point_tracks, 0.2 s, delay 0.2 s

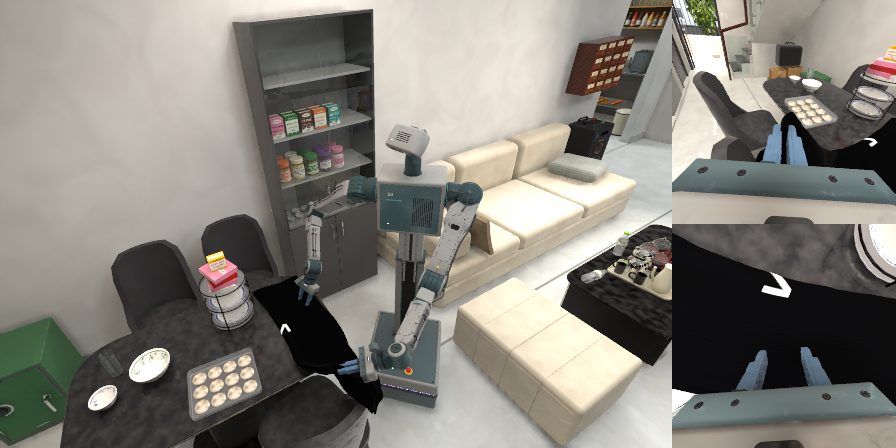R -169 400 1788, -28 88 39, -74 -46 49, 45. L 19 510 1193, -94 30 19, 0 -55 84, 6. Camera 2162, -8 -83 -55
0: (308.6, 280.7, 1.741)
1: (307.3, 302.7, 1.772)
2: (298.6, 295.7, 1.804)
10: (373.3, 360.8, 1.170)
11: (340.5, 364.9, 1.204)
12: (340.6, 371.7, 1.182)

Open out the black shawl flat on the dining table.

0: (310.8, 285.4, 1.649)
1: (308.5, 310.5, 1.655)
2: (300.3, 303.5, 1.698)
10: (374.6, 360.1, 1.178)
11: (341.8, 361.1, 1.216)
12: (341.4, 367.9, 1.194)
